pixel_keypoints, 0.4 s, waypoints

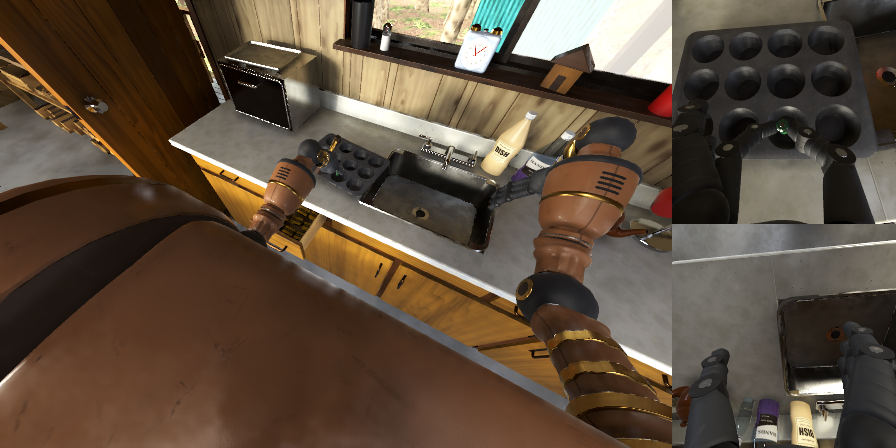R 522 -40 638, 0 55 84, -87 -41 27, 126, tips 0 -75 145, 23 74 147, 0 74 147, -23 74 147. L 5 -225 909, 35 -3 94, 74 61 -26, 8, tips 0 12 144, 23 -87 140, 0 -13 146, -23 -87 140. Camera 881, 0 -54 -84

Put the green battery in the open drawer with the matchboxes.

R718432499 L484399465499412471496408468t500487493i500510505m500522489r500510505
